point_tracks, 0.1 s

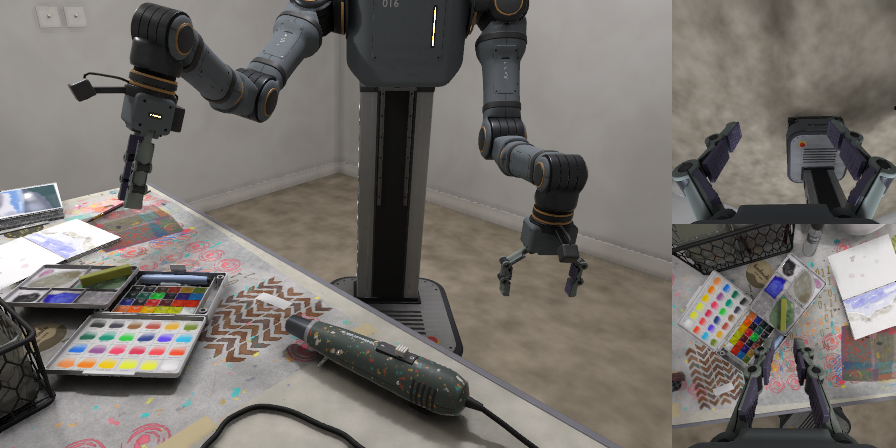R -299 -46 704, -28 94 21, -56 -34 76, 26. L 367 127 880, 0 91 41, -100 -1 3, 106. Camera 1140, 0 -91 -41
0: (146.7, 110.2, 0.679)
1: (134.4, 195.9, 0.687)
2: (126.8, 186.8, 0.721)
10: (547.4, 233.5, 0.831)
11: (500.9, 292.3, 0.882)
12: (570.7, 293.2, 0.879)

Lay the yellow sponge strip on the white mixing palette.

done
